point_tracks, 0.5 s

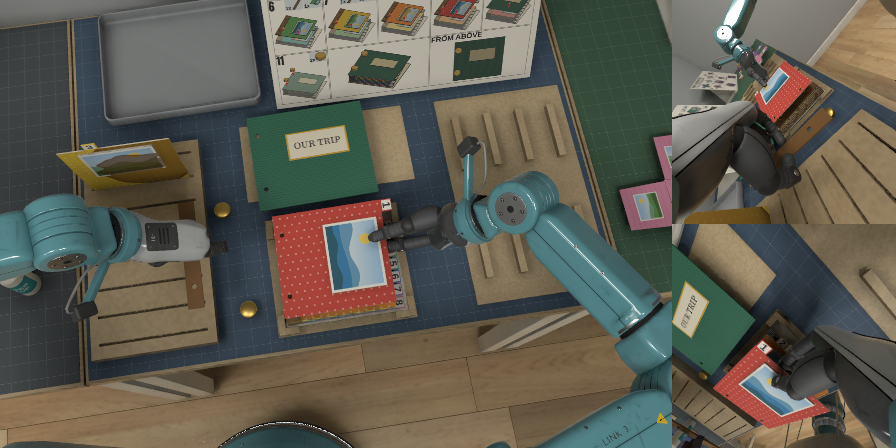R 60 19 948, -97 19 16, 21 22 95, 0, tips 15 40 123, 21 53 125, 5 53 125. L -199 41 918, -2 16 99, -99 15 -5, 9, tips 18 -30 107, 18 -62 108, 7 -45 64. Base. Camera 979, 0 -30 -95
0: (461.2, 220.2, 0.928)
1: (376.1, 234.7, 0.939)
2: (378.2, 237.5, 0.958)
3: (0.015, 0.040, 0.123)
4: (0.021, 0.053, 0.125)
5: (0.005, 0.053, 0.125)
10: (172.1, 241.0, 0.799)
11: (180.9, 254.4, 0.917)
12: (201.6, 251.3, 0.918)
13: (0.018, -0.030, 0.107)
14: (0.018, -0.062, 0.108)
15: (0.007, -0.045, 0.064)
base: (0.000, 0.000, 0.000)

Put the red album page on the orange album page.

0: (460.9, 219.6, 0.923)
1: (375.8, 235.3, 0.939)
2: (378.5, 238.1, 0.958)
3: (0.019, 0.077, 0.101)
4: (0.018, 0.027, 0.109)
5: (0.005, 0.038, 0.116)
10: (172.1, 241.0, 0.799)
11: (184.0, 254.0, 0.917)
12: (198.5, 251.8, 0.918)
13: (0.018, -0.033, 0.105)
14: (0.018, -0.057, 0.106)
